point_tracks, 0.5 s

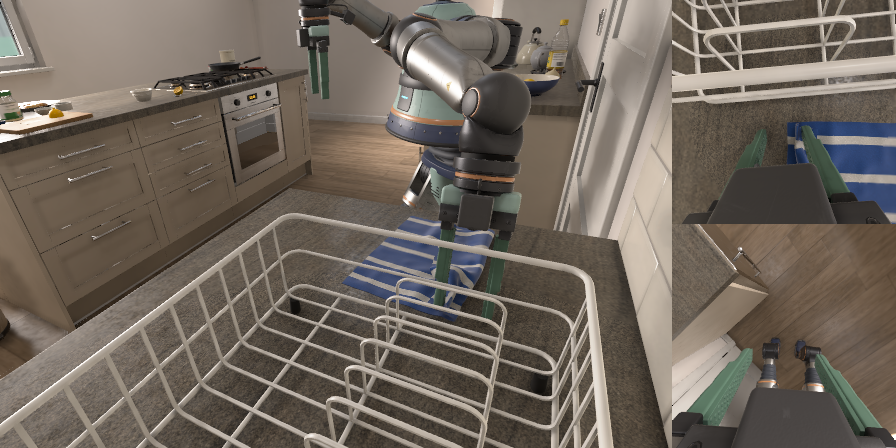R -39 -318 909, 5 88 47, -30 -43 85, 80. L 154 95 459, -8 97 22, -89 -17 42, 44. Camera 1236, -5 -88 -47
0: (315.0, 34.0, 0.853)
1: (324.7, 92.9, 0.867)
2: (313.5, 87.2, 0.952)
10: (478.6, 203.7, 0.433)
11: (435.9, 295.1, 0.472)
12: (490.9, 308.6, 0.445)

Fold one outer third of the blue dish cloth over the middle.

0: (315.0, 33.9, 0.853)
1: (324.7, 92.8, 0.867)
2: (313.5, 87.2, 0.952)
10: (464.9, 199.5, 0.438)
11: (424.5, 290.5, 0.477)
12: (478.2, 303.3, 0.450)
